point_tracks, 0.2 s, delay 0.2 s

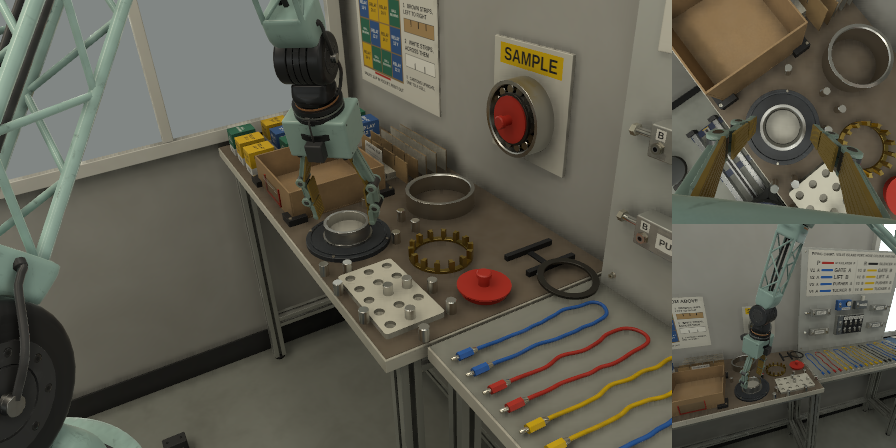R 17 -29 1195, 19 71 68, 93 9 -36, 106. Camera 646, -11 -86 -50
0: (332.0, 162.0, 1.114)
1: (314.8, 206.1, 1.218)
2: (373.6, 211.4, 1.173)

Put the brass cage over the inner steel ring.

0: (366.0, 148.6, 1.079)
1: (341.0, 198.2, 1.180)
2: (409.8, 204.9, 1.124)
